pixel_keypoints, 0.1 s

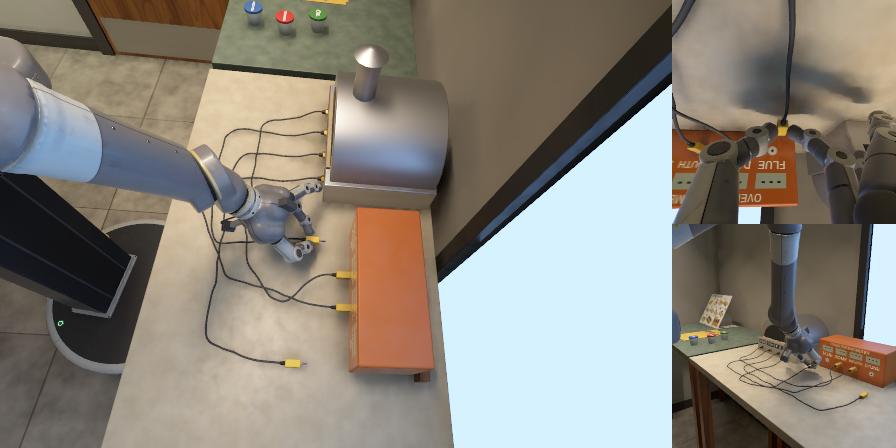R -63 26 757, 52 34 79, -3 -91 41, 11, tips 0 -20 176, 30 113 167, 0 14 178, -30 110 168. Camera 738, 9 -45 -89

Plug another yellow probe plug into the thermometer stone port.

R433486498470523501470510496t500503499i500499501m500497499r500499500
